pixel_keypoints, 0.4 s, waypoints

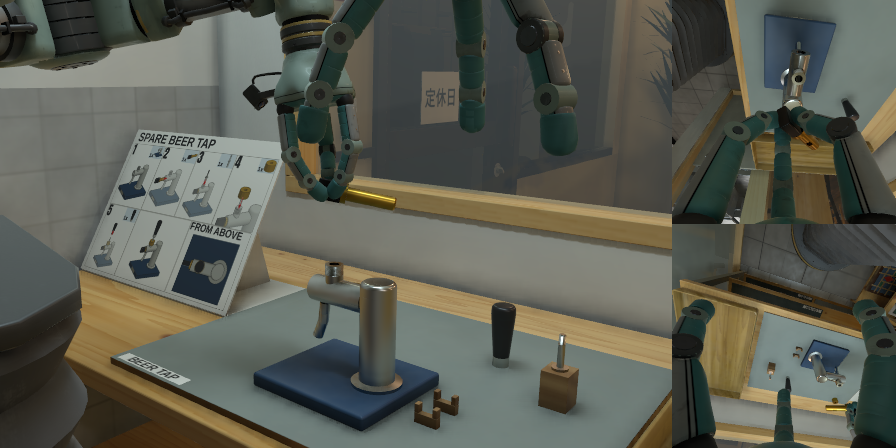R 67 -63 424, -1 98 21, -60 -17 78, 142, tips 0 -82 147, 71 41 147, -71 41 147. L -9 -43 773, 13 99 7, 10 -9 99, 7, tips 0 16 149, 7 -6 148, -6 -6 147. Base. Camera 379, 1 -98 -21

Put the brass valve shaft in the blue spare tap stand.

R614093502717359502523335502 L418355623441494604431497619t500479490i501515496m501514496
